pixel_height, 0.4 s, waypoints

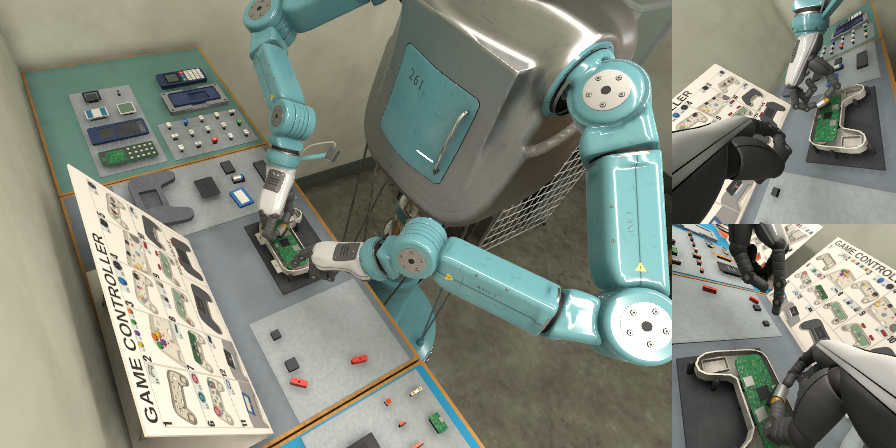R -8 703 568, 14 99 -5, -42 1 -91, 12, tips 18 28 107, 18 64 108, 6 45 63. L 82 658 428, -6 100 7, 97 7 -23, 0, tips 33 -78 95, 29 -110 122, 5 -40 64. Base. Camera 756, 12 76 64, 99 -15 0

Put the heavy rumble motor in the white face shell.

R311245052506558491488t500503498i501496498m500500500 L333293105494469494500t500500500i500500500m500500500 B500500500
